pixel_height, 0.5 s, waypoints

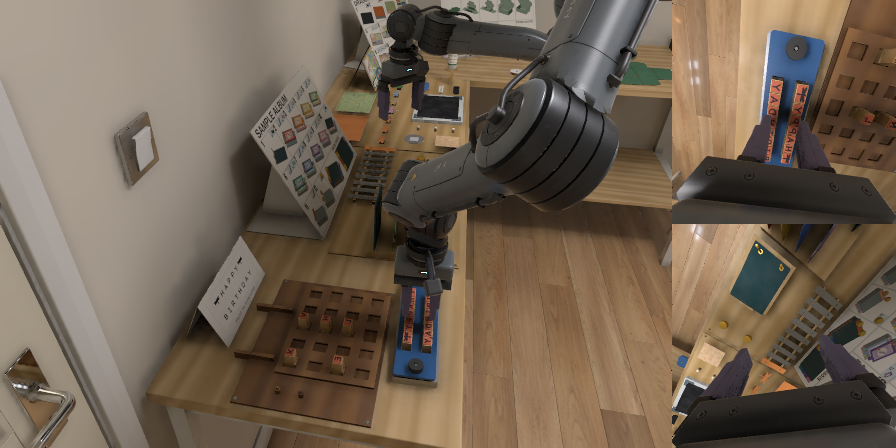R 150 526 1220, 0 100 0, -84 0 -55, 94. L 136 667 667, 0 100 0, -98 0 20, 36. Base. Camera 735, -1 58 81, 100 2 0

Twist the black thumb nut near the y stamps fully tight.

R399108210 L418323068500432500500 B500500500
